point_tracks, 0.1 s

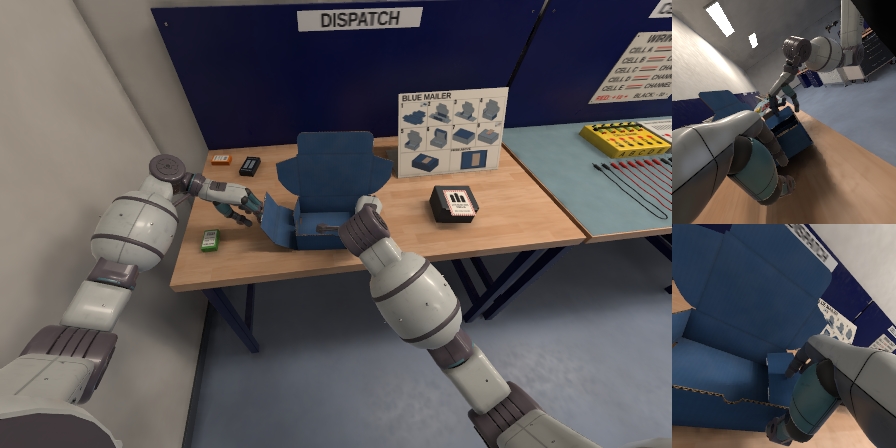R 87 9 810, 7 44 89, 28 -87 41, 50, tips 21 10 153, 21 106 155, 9 54 93. L -251 -11 825, 37 60 71, -93 27 26, 8, tips 22 -38 153, 23 -78 155, 8 -54 93. Base. Camera 695, 0 -65 -76
0: (365.0, 206.0, 0.703)
1: (361.1, 236.5, 0.796)
2: (366.7, 216.0, 0.825)
3: (0.021, 0.010, 0.153)
4: (0.021, 0.106, 0.155)
5: (0.009, 0.054, 0.093)
10: (226.5, 192.6, 0.739)
11: (248.4, 220.5, 0.828)
12: (256.3, 217.9, 0.821)
13: (0.022, -0.038, 0.153)
14: (0.023, -0.078, 0.155)
15: (0.008, -0.054, 0.093)
base: (0.000, 0.000, 0.000)

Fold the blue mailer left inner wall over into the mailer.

0: (365.9, 207.5, 0.712)
1: (361.8, 238.1, 0.803)
2: (367.2, 219.1, 0.832)
3: (0.021, 0.009, 0.153)
4: (0.022, 0.098, 0.155)
10: (233.7, 189.3, 0.732)
11: (256.9, 217.3, 0.820)
12: (264.9, 214.3, 0.811)
15: (0.008, -0.054, 0.094)
